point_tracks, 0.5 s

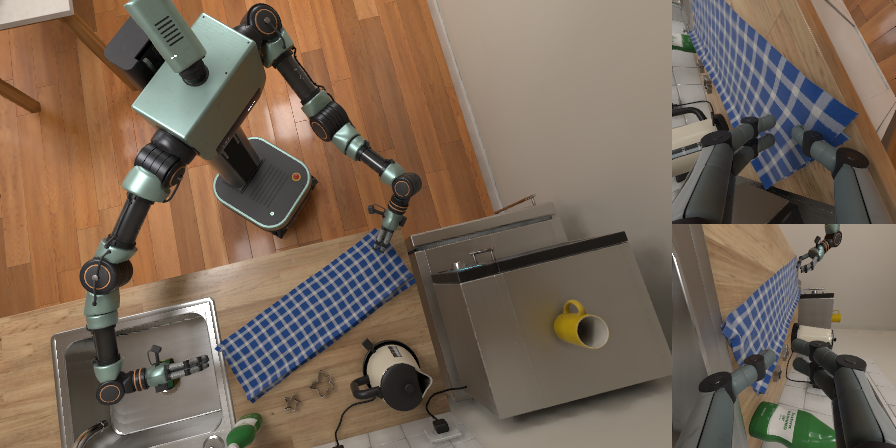R -392 406 1067, 93 -18 32, 27 -25 -93, 17, tips 0 -18 146, 12 17 147, -12 17 146. L 145 70 1203, -28 78 55, 26 -49 83, 17, tips 0 17 145, 12 -17 147, -12 -17 146. Camera 1225, 0 -17 -99
0: (157.5, 373.5, 1.029)
1: (202.2, 360.2, 1.085)
2: (201.4, 361.5, 1.050)
3: (0.000, -0.018, 0.146)
4: (0.012, 0.017, 0.147)
5: (-0.012, 0.017, 0.146)
10: (391.9, 215.4, 1.137)
11: (379.4, 241.2, 1.218)
12: (377.6, 247.2, 1.188)
13: (0.000, 0.017, 0.145)
14: (0.012, -0.017, 0.147)
15: (-0.012, -0.017, 0.146)

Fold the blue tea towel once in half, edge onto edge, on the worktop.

0: (157.5, 373.5, 1.029)
1: (202.2, 360.1, 1.085)
2: (201.4, 361.5, 1.050)
4: (0.012, 0.016, 0.147)
10: (395.6, 217.5, 1.137)
11: (382.9, 243.1, 1.219)
12: (381.2, 249.3, 1.188)
13: (0.000, 0.018, 0.146)
14: (0.012, -0.017, 0.146)
